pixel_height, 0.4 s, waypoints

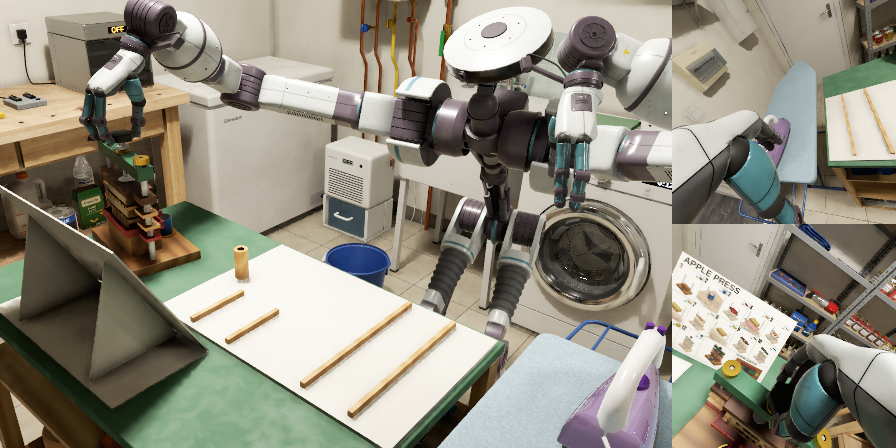R -449 398 1228, 1 100 0, -70 1 -71, 46, tips 20 23 153, 34 89 155, 9 89 154. L 412 398 997, 0 100 0, 18 0 98, 119, tips 21 14 152, 30 -130 154, 6 -130 154. Camera 684, 1 44 90, 100 -3 0

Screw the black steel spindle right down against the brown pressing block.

R119132286500579502501t500499500i500501500m500501500 L558183286
